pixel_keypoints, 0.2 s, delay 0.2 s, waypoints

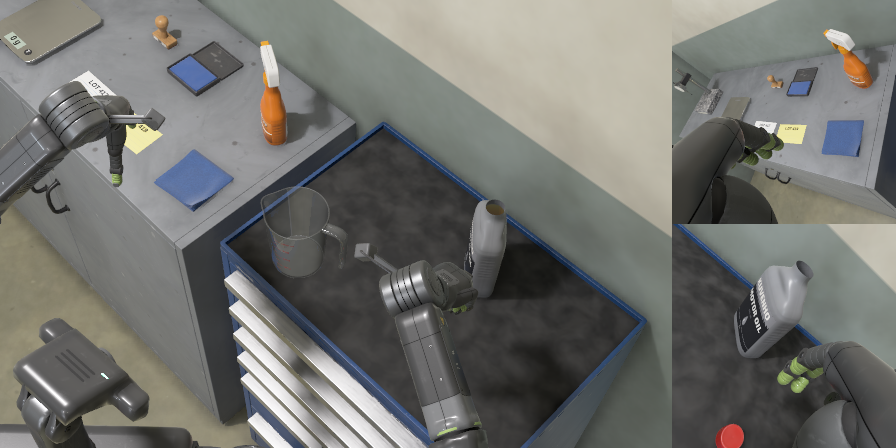R 162 136 1480, -1 58 81, 68 -59 44, 76, tips 15 1 124, 24 91 126, 6 93 125, -10 40 66, -21 39 60. L -338 -117 1448, -1 58 81, -1 81 -58, 96, tips 15 12 123, 21 -106 124, 4 -106 125, -13 -107 122, -28 -104 102. Camera 1480, 1 -58 -81

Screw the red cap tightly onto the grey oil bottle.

R614600541589680540622632536t500504500i500499500m500496500r500500500l501500500 L273310500
